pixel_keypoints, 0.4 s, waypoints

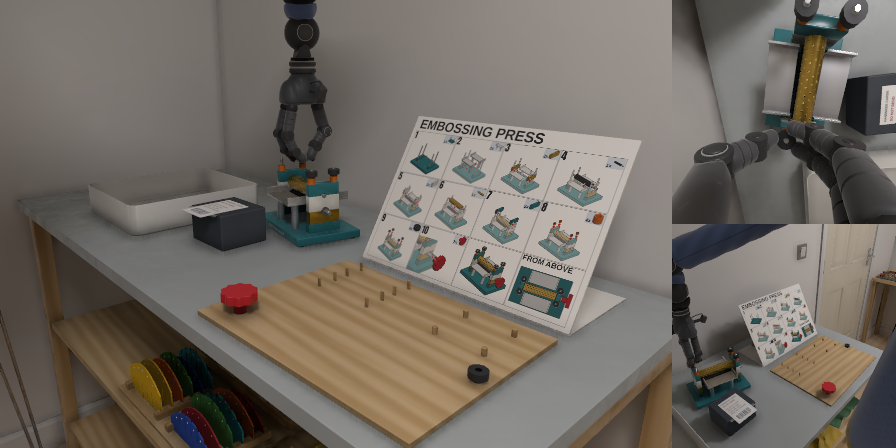R -74 -166 1308, 0 96 29, -84 16 -51, 12, tips 0 -18 176, 15 12 177, -15 20 179. Base. Camera 389, 0 -96 -29

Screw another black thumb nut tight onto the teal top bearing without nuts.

R465314501470392493462392509t500508497i500496498m500490497 B500500500
